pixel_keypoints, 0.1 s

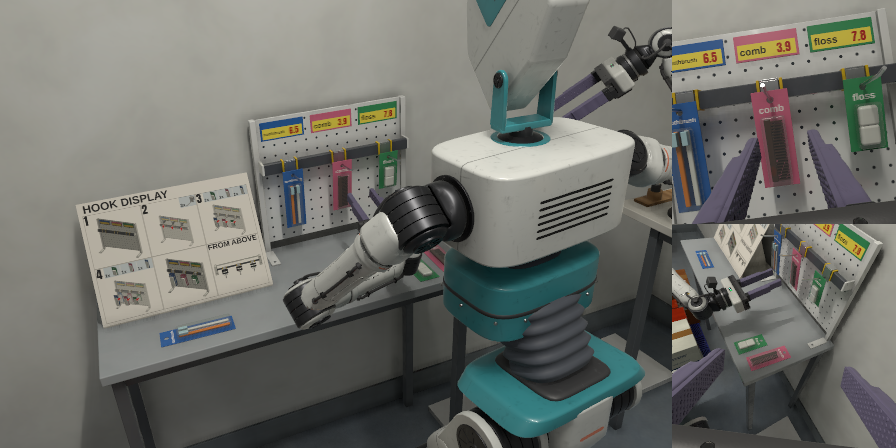R 524 -259 1358, -72 51 47, 22 -48 85, 128. L 68 -72 1515, -37 -60 71, 93 -22 30, 52. Base. Camera 804, -6 -89 -45

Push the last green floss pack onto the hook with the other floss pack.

R766288500 L554501490546465498521473498 B500500500
